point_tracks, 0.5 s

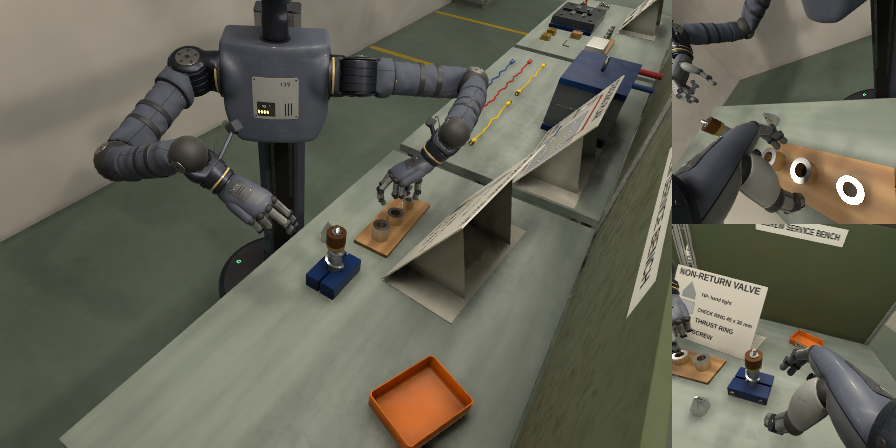R -124 -10 973, 35 50 79, 76 35 -55, 66, tips 15 6 124, 24 87 126, 6 87 125, -10 40 66, -22 39 60. L 167 -71 1214, -5 75 67, 98 -9 17, 75, tips 15 -2 124, 24 -92 125, 6 -91 126, -10 -40 66, -22 -39 60. Base. Camera 838, 5 -75 -66
0: (248.0, 186.5, 0.878)
1: (262.8, 211.5, 0.996)
2: (290.8, 225.4, 0.949)
3: (0.015, 0.006, 0.124)
4: (0.024, 0.087, 0.126)
5: (0.006, 0.087, 0.125)
6: (-0.010, 0.040, 0.066)
7: (-0.022, 0.039, 0.060)
10: (405.0, 157.9, 1.135)
11: (415.3, 194.6, 1.223)
12: (380.9, 197.6, 1.206)
13: (0.015, -0.002, 0.124)
14: (0.024, -0.092, 0.125)
15: (0.006, -0.091, 0.126)
16: (-0.010, -0.040, 0.066)
17: (-0.022, -0.039, 0.060)
base: (0.000, 0.000, 0.000)

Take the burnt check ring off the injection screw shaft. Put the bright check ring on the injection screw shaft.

0: (313.1, 170.5, 0.885)
1: (304.2, 205.4, 0.993)
2: (337.7, 219.4, 0.958)
4: (0.024, 0.088, 0.126)
7: (-0.021, 0.039, 0.060)
10: (405.0, 157.9, 1.135)
11: (415.2, 194.6, 1.223)
12: (380.9, 197.5, 1.206)
15: (0.006, -0.092, 0.126)
16: (-0.010, -0.040, 0.065)
17: (-0.021, -0.039, 0.060)
